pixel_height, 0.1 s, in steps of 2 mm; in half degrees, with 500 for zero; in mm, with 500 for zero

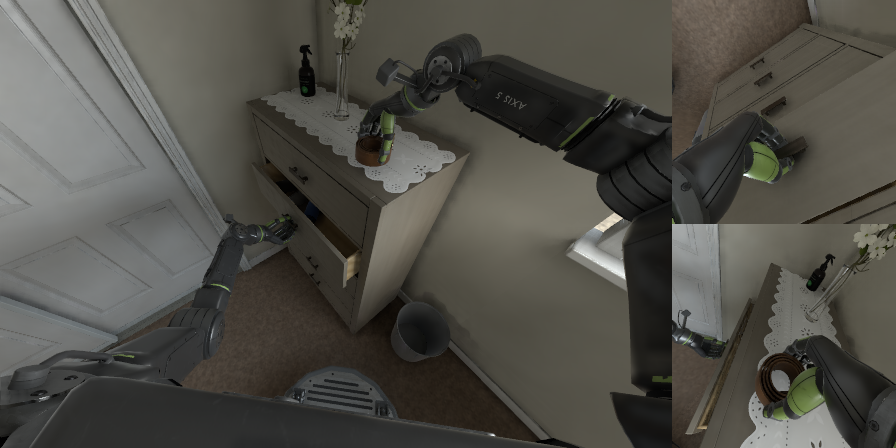R 87 293 488, -19 98 -9, -39 0 92, 81, tips 16 0 125, 21 94 126, 3 97 125, -12 91 122, -27 90 109. L -180 643 562, 68 0 73, 0 -100 -1, 0, tips 15 -37 123, 18 -55 125, 5 -50 122, -12 -52 120, -27 -61 109. Camera 1368, 0 76 65, 100 0 0

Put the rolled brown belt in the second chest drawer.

R372137550500500500485t500543495i499475500m501485499r501494500l500502500 L276226362500500500499t505465481i501522490m500505498r500502499l500504499
